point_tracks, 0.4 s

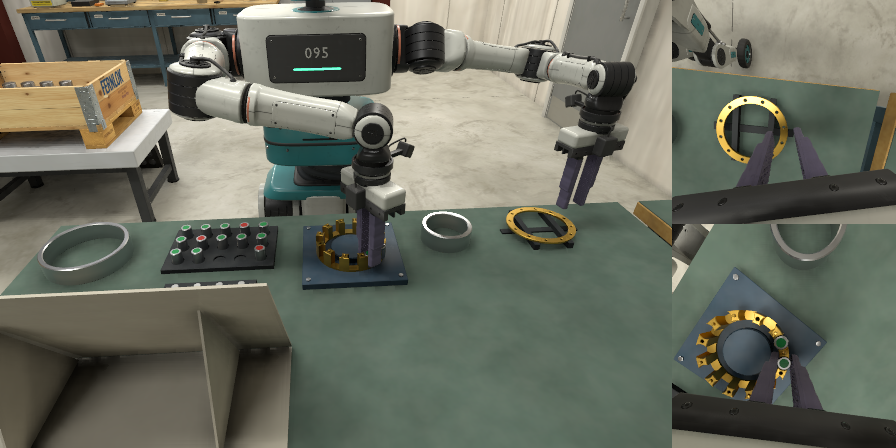R 65 60 826, 2 84 55, 55 45 -71, 21. L 514 -52 936, 1 84 55, 95 -18 25, 34. Base. Camera 1405, -2 -84 -55
0: (370.3, 200.2, 0.761)
1: (362.2, 248.9, 0.841)
2: (375.0, 259.5, 0.812)
10: (587.1, 148.0, 0.870)
11: (580.4, 197.3, 0.943)
12: (560.1, 201.4, 0.929)
base: (0.000, 0.000, 0.000)

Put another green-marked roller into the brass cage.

0: (370.3, 200.2, 0.761)
1: (360.0, 247.0, 0.846)
2: (377.4, 261.6, 0.806)
